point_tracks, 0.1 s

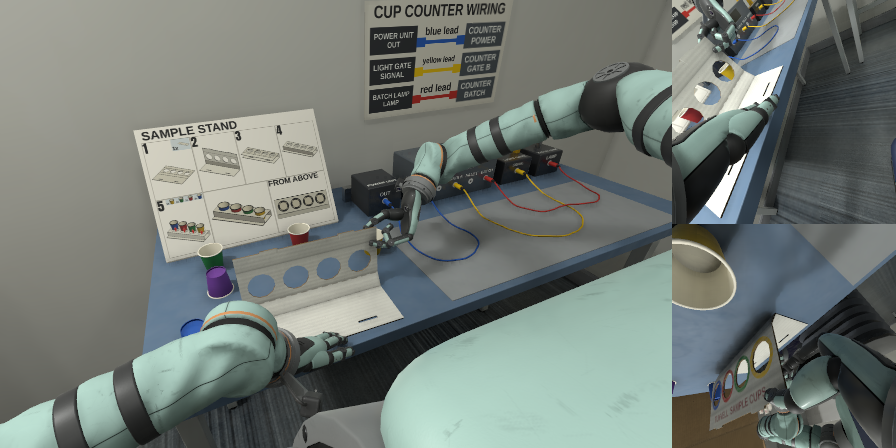R 67 20 618, -93 29 -23, 33 92 -22, 8, tips 13 25 104, 13 54 105, 5 37 62. L -25 238 475, 13 89 43, -40 44 -80, 24, tips 47 -87 62, 22 -120 81, 4 -128 86. Base. Camera 444, -4 -86 -51
0: (426.6, 215.9, 0.645)
1: (368.2, 227.1, 0.621)
2: (373.6, 240.8, 0.615)
3: (0.013, 0.025, 0.104)
4: (0.013, 0.054, 0.105)
5: (0.005, 0.037, 0.062)
10: (303.3, 325.1, 0.423)
11: (310.3, 402.2, 0.457)
12: (324.0, 376.1, 0.493)
13: (0.047, -0.087, 0.062)
14: (0.022, -0.120, 0.081)
15: (0.004, -0.128, 0.086)
base: (0.000, 0.000, 0.000)

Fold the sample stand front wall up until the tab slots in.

0: (426.6, 215.9, 0.645)
1: (368.3, 227.3, 0.621)
2: (373.4, 240.6, 0.615)
3: (0.013, 0.024, 0.104)
4: (0.013, 0.053, 0.105)
10: (303.6, 322.5, 0.424)
11: (310.3, 400.2, 0.457)
12: (322.8, 377.4, 0.489)
13: (0.047, -0.088, 0.063)
15: (0.003, -0.119, 0.096)
